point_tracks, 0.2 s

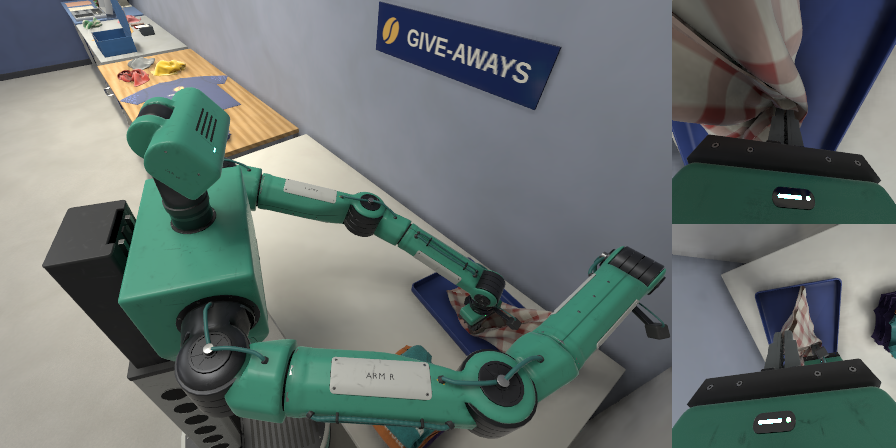R 557 226 765, 12 67 73, -87 43 -26, 3. L 419 306 1027, 14 68 72, -87 44 -24, 2. Base. Camera 950, 0 -73 -69
0: (607.1, 295.6, 0.678)
1: (585.7, 320.6, 0.768)
2: (578.7, 325.8, 0.762)
10: (480.6, 304.3, 0.940)
11: (470.9, 326.2, 1.024)
12: (476.5, 322.5, 1.029)
base: (0.000, 0.000, 0.000)

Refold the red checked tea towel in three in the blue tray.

0: (611.0, 292.6, 0.670)
1: (589.0, 318.3, 0.760)
2: (582.4, 323.2, 0.755)
10: (479.3, 305.5, 0.945)
11: (469.6, 326.7, 1.030)
12: (474.8, 323.3, 1.035)
